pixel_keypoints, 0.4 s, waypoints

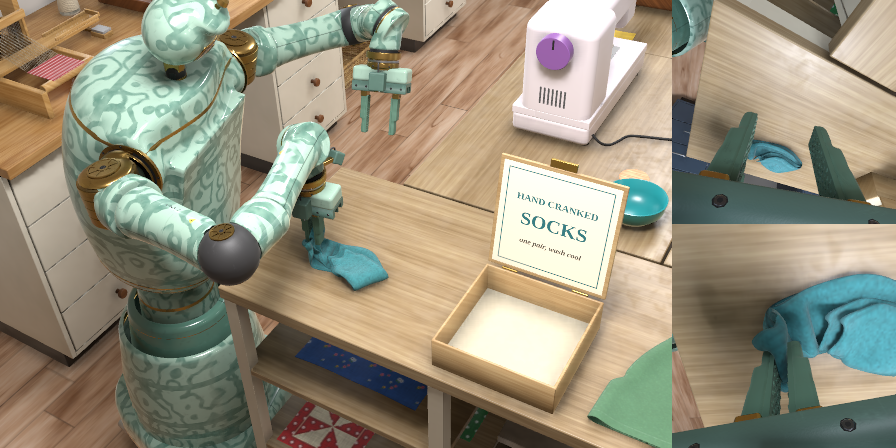R -40 23 1617, 8 76 64, 91 21 -36, 8. L 86 -196 1741, -6 96 27, 95 14 -29, 46. Base. Camera 1945, -8 -77 -63

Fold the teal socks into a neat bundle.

R506445473497512479507520480 L546266500557357500526352500 B500500500
